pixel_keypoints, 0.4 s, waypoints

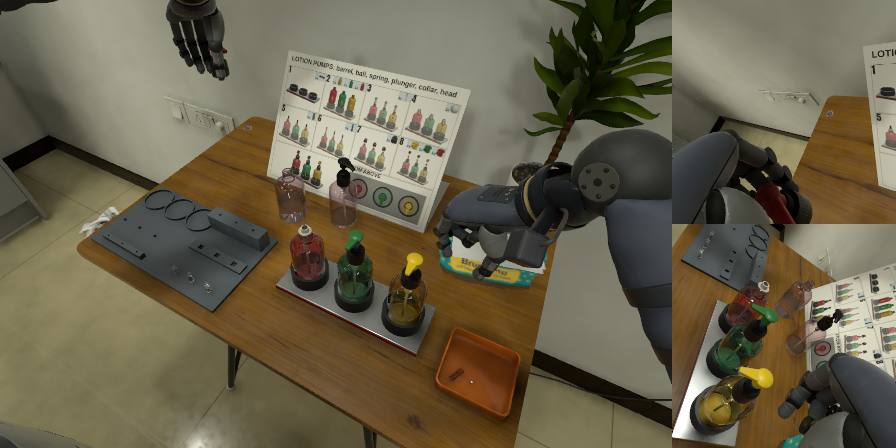R 170 48 496, 7 69 72, -65 -52 56, 20, tips 15 22 125, 15 71 125, 6 43 74, -10 40 66, -21 39 59. L -204 -271 641, 1 69 72, 38 66 -65, 20, tips 16 -28 124, 23 -65 126, 4 -61 125, -13 -57 121, -28 -60 109. Base. Camera 604, -1 -69 -72

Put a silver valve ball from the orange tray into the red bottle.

R659559570648644569623632542t500500500i500499501m500500500r500500500l500501499 L362148500383270507381260493t503476492i497519493m500504498r500499500l500499500 B500500500
